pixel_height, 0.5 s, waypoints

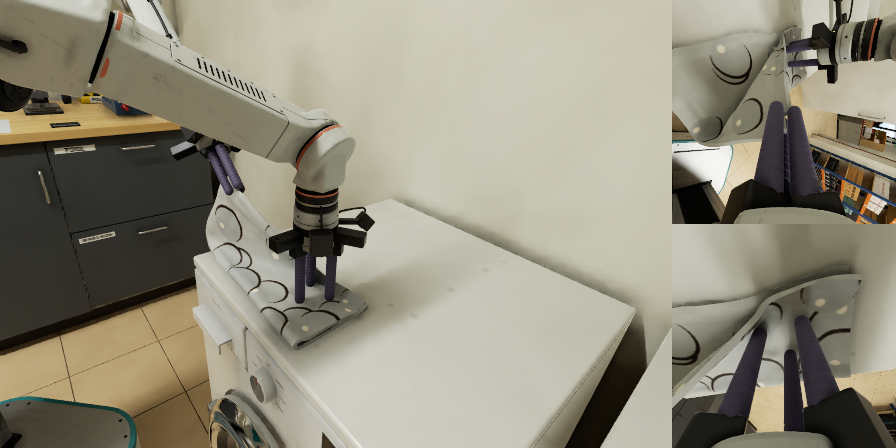R -15 377 510, 0 100 1, 96 0 -30, 40. L -170 250 640, 50 62 -61, 39 -79 -48, 8. Camera 406, 3 44 90, 100 -6 0

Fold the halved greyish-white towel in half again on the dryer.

R312292026500500500501 L228195138500500500497
